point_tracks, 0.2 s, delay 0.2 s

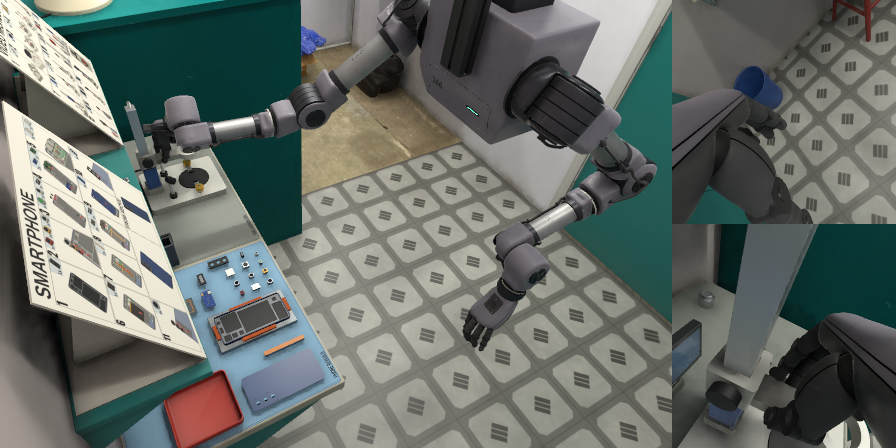R -487 -196 1333, -26 73 63, -48 -67 57, 24, tips 14 24 124, 22 64 125, 5 63 126, -12 43 56, -28 40 51. L 383 249 1202, 29 60 75, 87 -49 4, 96, tips 15 12 123, 26 -105 124, 5 -106 125, -16 -106 122, -40 -102 103. Base. Camera 1857, 5 -68 -73
0: (162.6, 115.7, 1.257)
1: (163.4, 157.7, 1.320)
2: (159.2, 148.5, 1.345)
3: (0.014, 0.024, 0.124)
4: (0.022, 0.064, 0.125)
5: (0.005, 0.063, 0.126)
6: (-0.012, 0.043, 0.056)
7: (-0.028, 0.040, 0.051)
10: (483.8, 299.0, 1.112)
11: (506.4, 310.3, 1.205)
12: (466.9, 333.0, 1.200)
13: (0.015, 0.012, 0.123)
14: (0.026, -0.105, 0.124)
15: (0.005, -0.106, 0.125)
16: (-0.016, -0.106, 0.122)
17: (-0.040, -0.102, 0.103)
base: (0.000, 0.000, 0.000)

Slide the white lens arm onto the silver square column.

0: (164.4, 117.8, 1.263)
1: (163.0, 158.0, 1.329)
2: (160.1, 151.9, 1.345)
3: (0.018, 0.055, 0.113)
4: (0.021, 0.050, 0.120)
5: (0.005, 0.048, 0.119)
6: (-0.012, 0.042, 0.056)
7: (-0.027, 0.040, 0.051)
10: (483.7, 299.0, 1.113)
11: (506.2, 310.3, 1.205)
12: (466.8, 333.0, 1.200)
